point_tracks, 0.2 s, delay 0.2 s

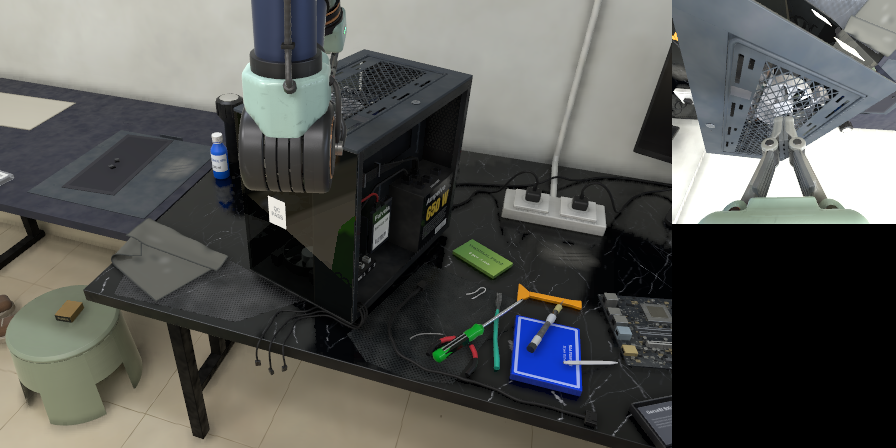R -16 -239 932, 7 50 86, -99 -10 13, 0. Base. Camera 789, 1 -82 -58
0: (319.3, 22.4, 0.828)
1: (331.6, 81.0, 0.930)
2: (319.8, 80.2, 0.933)
base: (0.000, 0.000, 0.000)

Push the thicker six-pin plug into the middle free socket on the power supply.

0: (319.7, 22.2, 0.828)
1: (331.6, 80.8, 0.931)
2: (319.9, 80.0, 0.933)
base: (0.113, -0.058, 0.190)
